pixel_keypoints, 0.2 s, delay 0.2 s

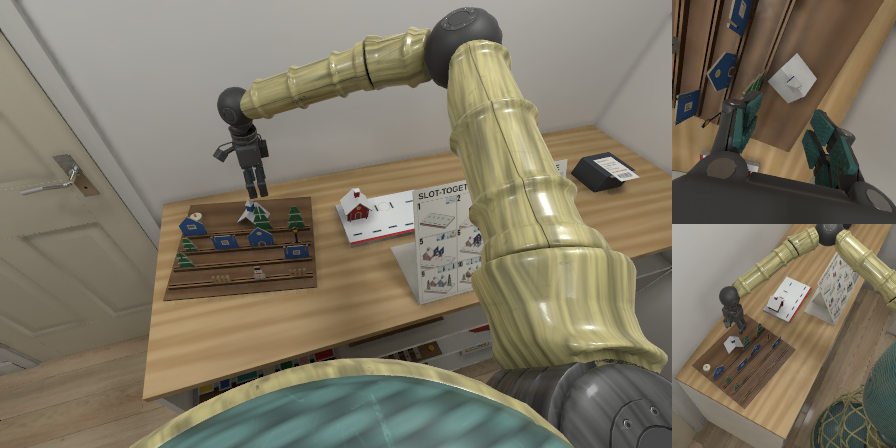R -225 -114 890, 1 67 74, -25 -72 65, 65. Base. Head -24 49. Camera 741, 0 -66 -75

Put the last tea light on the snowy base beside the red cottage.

R375398517387463517386435515
